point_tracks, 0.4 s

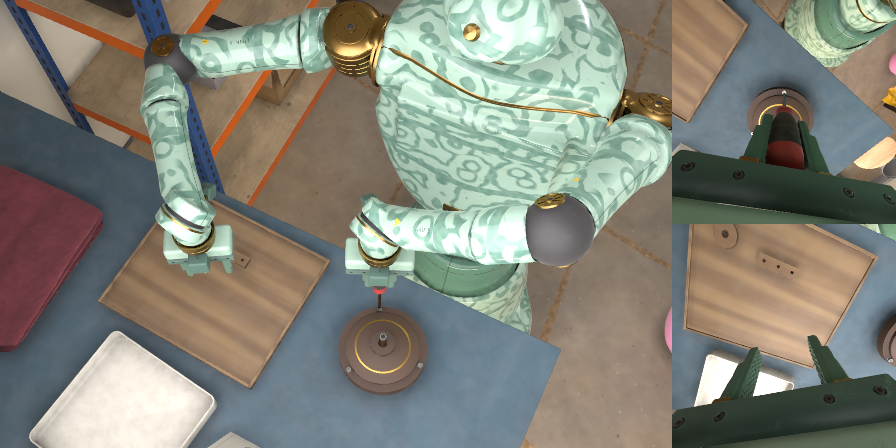R -225 77 1481, 4 44 90, 100 -7 -1, 58. L 76 96 1449, 4 45 89, 100 3 -6, 29. Base. Camera 1545, -4 -44 -90
0: (195.6, 237.5, 1.373)
1: (186.6, 267.6, 1.481)
2: (230.1, 264.4, 1.480)
10: (378.9, 249.7, 1.342)
11: (392.6, 278.8, 1.448)
12: (364.5, 278.0, 1.451)
base: (0.000, 0.000, 0.000)

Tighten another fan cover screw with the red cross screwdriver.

0: (195.5, 237.3, 1.373)
1: (186.6, 267.5, 1.481)
2: (230.0, 264.3, 1.480)
10: (379.1, 251.1, 1.349)
11: (389.4, 282.2, 1.454)
12: (367.9, 277.1, 1.460)
